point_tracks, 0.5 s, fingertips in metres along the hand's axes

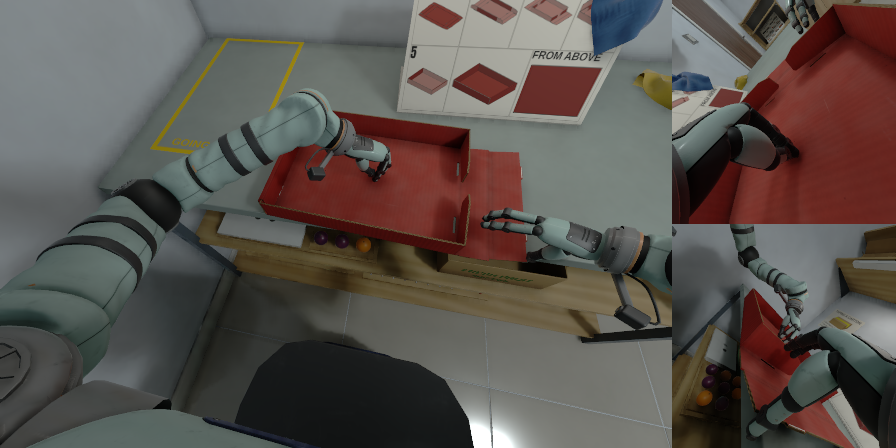R 293 29 442, -38 16 91, -74 -64 -20, 81, tips 11 -14 102, 18 89 104, 3 89 105. L 85 -101 547, 23 43 87, -97 16 18, 0, tips 10 -41 102, 16 -36 103, 4 -42 104. Base. Head 12 48. Camera 1236, -5 -46 -89
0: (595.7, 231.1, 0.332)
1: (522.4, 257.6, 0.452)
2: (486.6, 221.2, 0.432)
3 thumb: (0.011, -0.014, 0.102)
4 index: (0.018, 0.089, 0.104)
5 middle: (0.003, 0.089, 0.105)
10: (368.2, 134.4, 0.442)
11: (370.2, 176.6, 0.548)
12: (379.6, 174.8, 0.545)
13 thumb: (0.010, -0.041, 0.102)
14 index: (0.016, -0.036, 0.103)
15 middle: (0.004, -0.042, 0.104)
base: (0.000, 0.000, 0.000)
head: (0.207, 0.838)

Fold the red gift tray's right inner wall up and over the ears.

0: (609.6, 214.9, 0.303)
1: (525.6, 246.6, 0.422)
2: (490.3, 209.7, 0.403)
3 thumb: (0.015, -0.007, 0.105)
10: (367.6, 137.8, 0.450)
11: (369.4, 179.1, 0.556)
12: (378.6, 177.4, 0.552)
13 thumb: (0.015, -0.054, 0.096)
14 index: (0.017, -0.028, 0.099)
15 middle: (0.004, -0.035, 0.102)
head: (0.204, 0.838)
